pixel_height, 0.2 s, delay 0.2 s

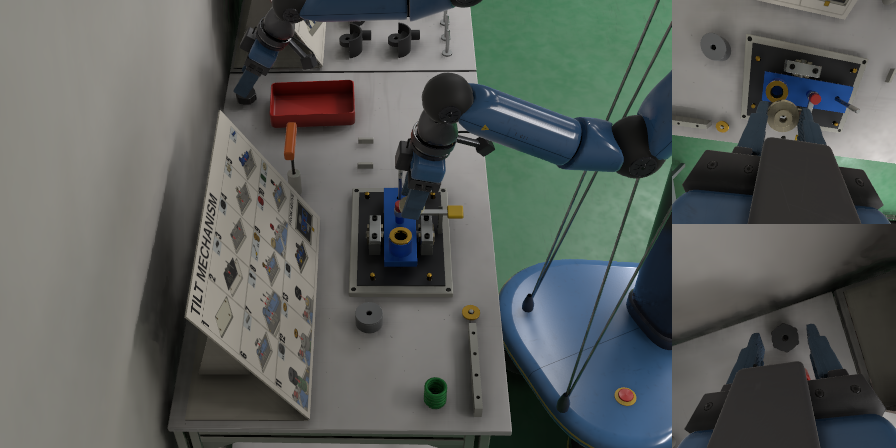R -231 1231 1532, -49 87 9, 18 0 98, 56. L 79 1139 1092, -22 98 1, 4 0 100, 40. Base. Camera 1286, -3 74 68, 100 4 0

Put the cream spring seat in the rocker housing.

R245078056 L399158146500500500491 B500500500
